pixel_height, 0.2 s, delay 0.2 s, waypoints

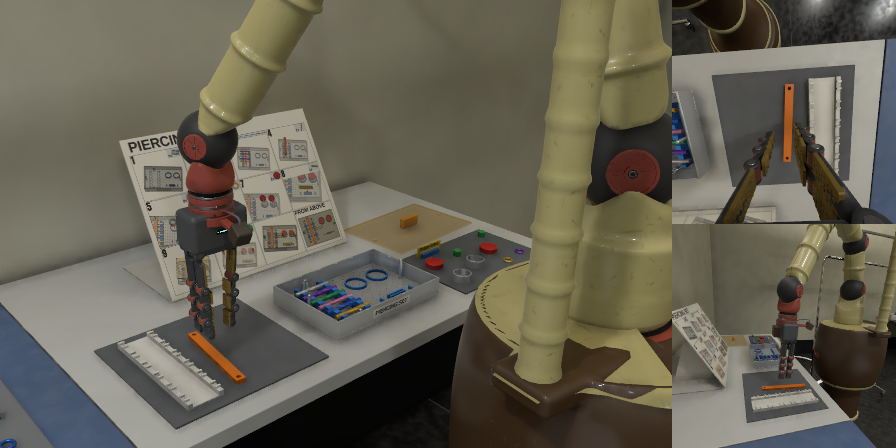R -171 537 949, 0 100 1, -76 1 -65, 30. Base. Camera 605, 1 37 93, 100 -2 0

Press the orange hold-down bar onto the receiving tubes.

R213326055498507500500 B501500500
